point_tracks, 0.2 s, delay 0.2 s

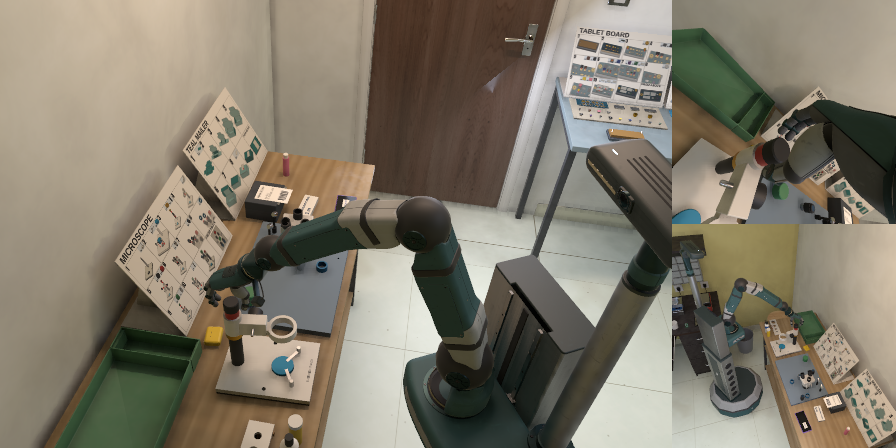R -250 186 1385, -2 66 75, -97 -19 15, 53, tips 15 13 124, 24 81 126, 6 81 125. Base. Camera 1321, 4 -75 -66
0: (222.7, 271.5, 1.295)
1: (243.9, 305.1, 1.380)
2: (214.5, 298.5, 1.391)
3: (0.015, 0.013, 0.124)
4: (0.024, 0.081, 0.126)
5: (0.006, 0.081, 0.125)
base: (0.000, 0.000, 0.000)

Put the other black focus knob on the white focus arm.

0: (232.8, 261.6, 1.321)
1: (241.5, 308.6, 1.373)
2: (219.1, 293.4, 1.404)
